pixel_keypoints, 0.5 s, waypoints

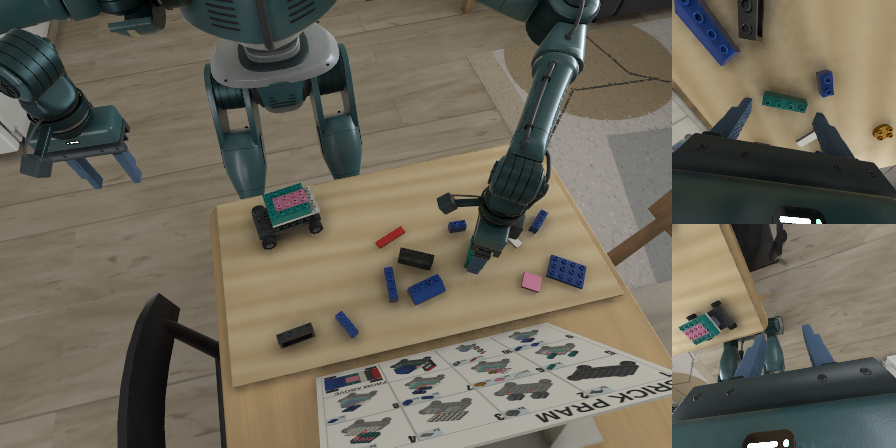R -345 -74 653, 4 51 86, -99 16 -4, 50. L 266 41 776, 4 50 86, 35 -82 45, 85. Base. Camera 752, -4 -50 -86

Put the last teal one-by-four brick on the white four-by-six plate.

R235346500 L655492527642506523631576524 B500500500
